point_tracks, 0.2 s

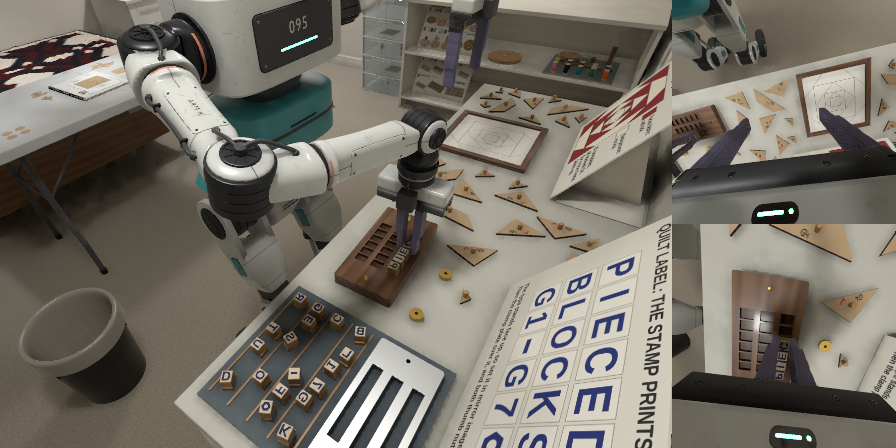R 148 44 779, 4 74 67, 84 34 -42, 18. L 299 -359 896, 4 74 67, 63 -54 56, 128. Base. Camera 1387, -4 -74 -67
0: (412.5, 198.5, 0.699)
1: (398.4, 240.8, 0.787)
2: (415.5, 247.5, 0.771)
10: (471.8, 15.0, 0.815)
11: (474.8, 61.8, 0.937)
12: (446.9, 81.7, 0.855)
base: (0.000, 0.000, 0.000)

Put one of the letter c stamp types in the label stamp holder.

0: (412.2, 198.6, 0.699)
1: (394.9, 239.6, 0.791)
2: (418.7, 249.0, 0.769)
10: (471.8, 15.1, 0.815)
11: (474.9, 61.8, 0.937)
12: (446.9, 81.7, 0.855)
